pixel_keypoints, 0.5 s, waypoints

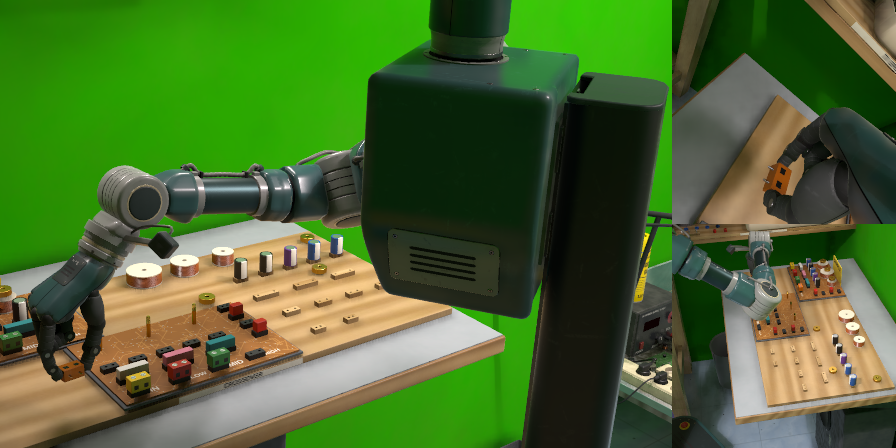R -328 175 1241, -4 93 36, -75 21 -62, 13, tips 15 28 124, 15 65 125, 6 45 62, -10 43 56, -22 41 51. Base. Camera 705, 4 -93 -36

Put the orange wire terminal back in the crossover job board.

R219641507232766503218774510t501514496i502487496m500499501r500500500l501500500 B500500500
